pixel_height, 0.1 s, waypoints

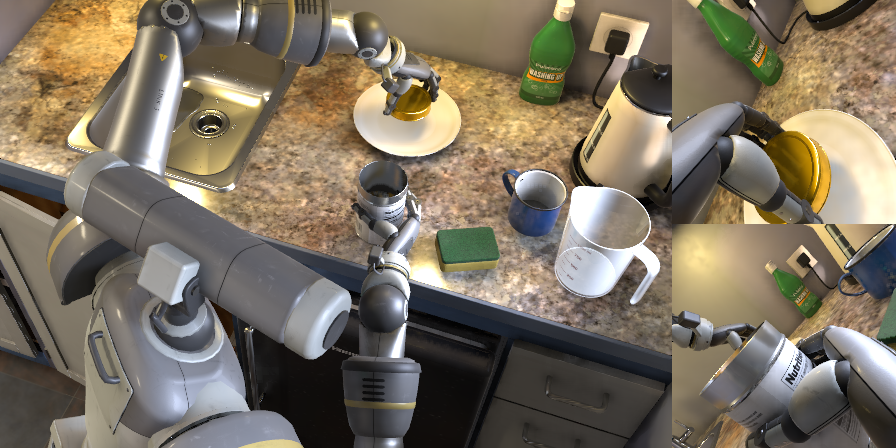R 98 1063 863, -47 0 88, 88 -1 47, 75, tips 13 -4 104, 18 86 105, 4 79 106, -10 80 103, -24 89 85. L 159 1063 1084, 0 100 0, -90 0 -44, 79, tips 12 8 104, 17 -82 105, 3 -84 106, -11 -81 103, -23 -79 90. Camera 1137, 2 80 61, 100 -2 0

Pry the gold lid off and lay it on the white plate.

R381199071498499499484t497539498i499483503m499487499r501494501l500500500 L411104064501500498485t501459501i499520501m500513500r501506500l500500500
